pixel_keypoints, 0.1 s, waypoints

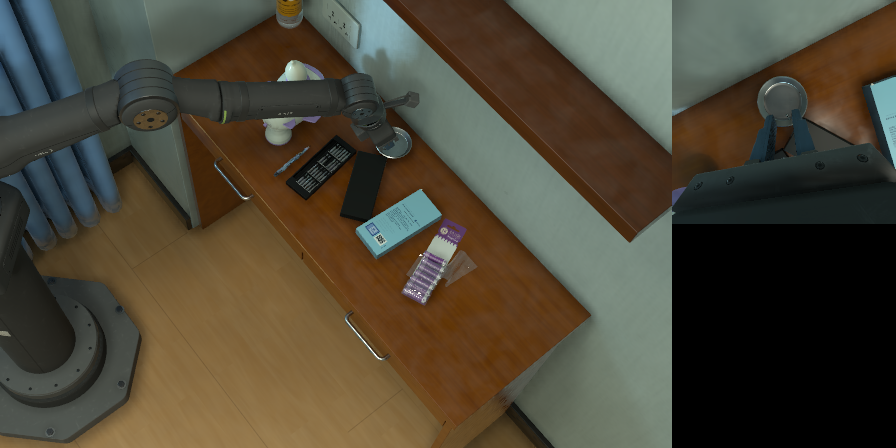R 104 -182 1940, 28 27 92, 47 80 -38, 24. Camera 1701, 4 -45 -89

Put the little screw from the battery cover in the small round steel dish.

R515331469525352471535377471
